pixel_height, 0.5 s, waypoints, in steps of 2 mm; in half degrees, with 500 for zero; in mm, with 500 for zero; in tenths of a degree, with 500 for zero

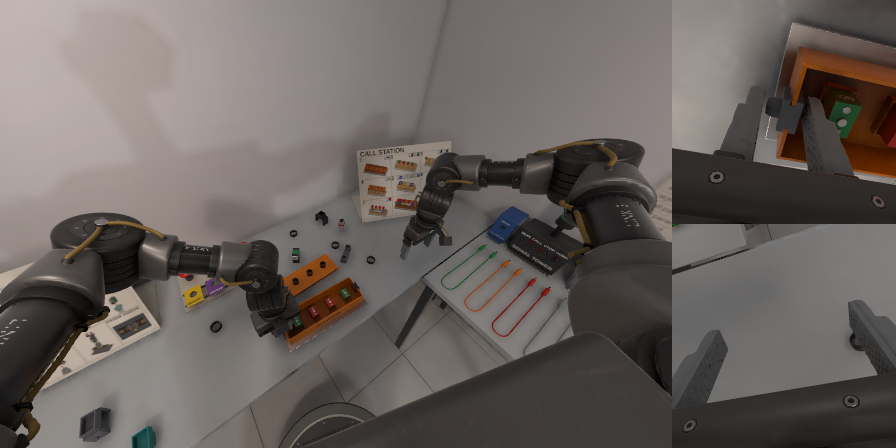R 260 588 468, 0 100 0, -85 0 -52, 96. L -151 668 245, 0 100 0, 85 0 52, 31. Base. Camera 1460, 0 71 70, 100 0 0

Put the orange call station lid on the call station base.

R395253433500464500500 L272318422500511500500 B500500500
